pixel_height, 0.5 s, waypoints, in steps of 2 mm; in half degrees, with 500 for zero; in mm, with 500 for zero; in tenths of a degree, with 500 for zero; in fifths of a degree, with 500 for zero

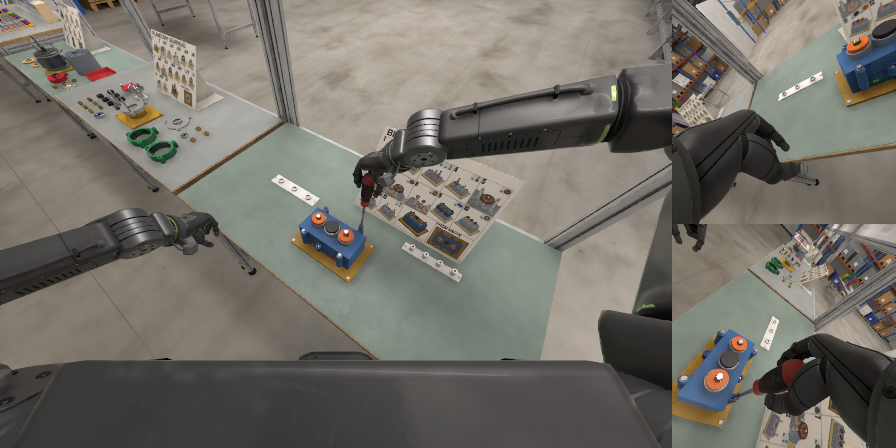R 79 404 378, 3 100 -2, -65 4 76, 37, tips 13 14 104, 20 64 105, 5 64 105, -9 35 49, -19 35 45. L -323 508 297, 0 100 0, -17 0 -99, 10, tips 13 -24 105, 13 -56 106, 5 -37 62, -9 -34 55, -18 -33 50. Base. Head 0 56. Camera 1551, 0 83 56, 100 0 0

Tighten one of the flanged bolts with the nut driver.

R367185574500380504501t499500500i500500500m500500500r501499506l501498505 L212237521500500500499t500500500i500500500m500501499r500500500l500500500 B500500500 E499500
